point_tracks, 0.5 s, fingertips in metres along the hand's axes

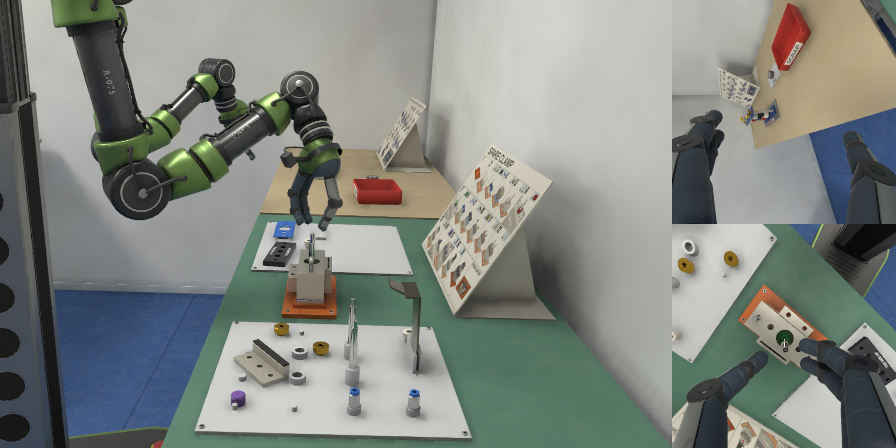R -43 -9 1167, -11 97 21, -71 -23 67, 34, tips 0 -26 146, 12 25 147, -12 25 146. L -222 -268 1798, 53 31 79, -35 93 -13, 126, tips 0 75 145, 12 -74 147, -12 -74 147. Base. Camera 1282, 4 -96 -28
0: (319.0, 155.4, 1.141)
1: (322.4, 221.4, 1.149)
2: (302.9, 215.1, 1.185)
3 thumb: (0.000, -0.026, 0.146)
4 index: (0.012, 0.025, 0.147)
5 middle: (-0.012, 0.025, 0.146)
10: (232.0, 113.1, 1.704)
11: (250.2, 154.3, 1.789)
12: (268.3, 108.9, 1.808)
13 thumb: (0.000, 0.075, 0.145)
14 index: (0.012, -0.074, 0.147)
15 middle: (-0.012, -0.074, 0.147)
base: (0.000, 0.000, 0.000)

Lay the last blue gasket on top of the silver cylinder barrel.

0: (309.1, 159.1, 1.239)
1: (320.4, 220.9, 1.244)
2: (288.5, 213.0, 1.288)
3 thumb: (0.000, -0.041, 0.146)
4 index: (0.012, 0.039, 0.147)
5 middle: (-0.012, 0.039, 0.146)
10: (232.0, 113.1, 1.704)
11: (250.1, 154.3, 1.789)
12: (268.3, 108.9, 1.807)
